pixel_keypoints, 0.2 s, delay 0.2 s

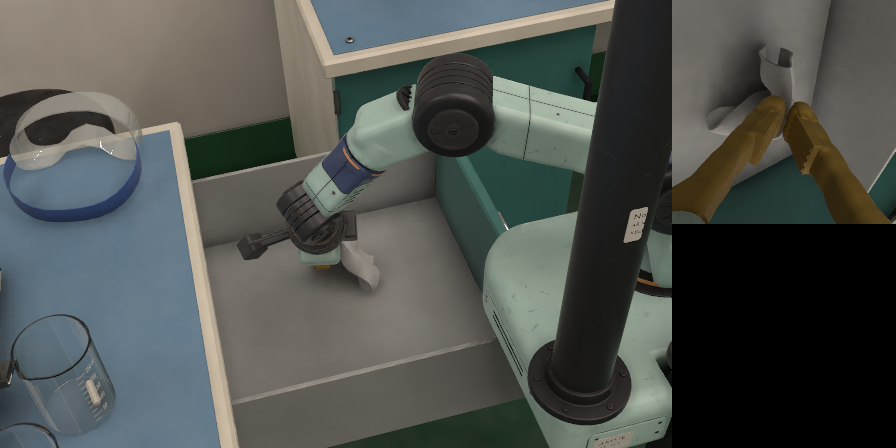R -14 19 1112, 7 15 99, -4 -99 15, 2. Camera 889, -7 -70 -71

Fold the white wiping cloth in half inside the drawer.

R475516499484549499483518499
